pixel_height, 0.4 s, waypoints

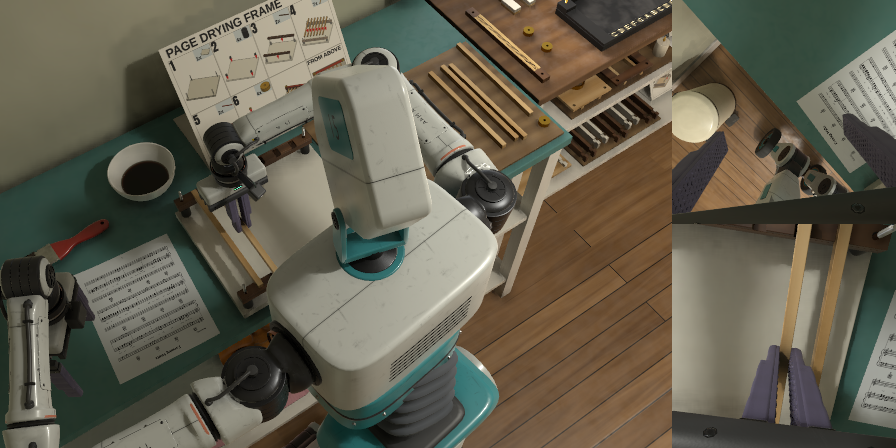R -219 1346 883, 0 100 0, -83 0 -56, 11. L -458 1224 542, 0 100 0, -2 0 100, 128. Base. Camera 1438, -1 84 55, 100 2 0

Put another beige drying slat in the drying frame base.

R242226079500500500496 L079351213 B500500500
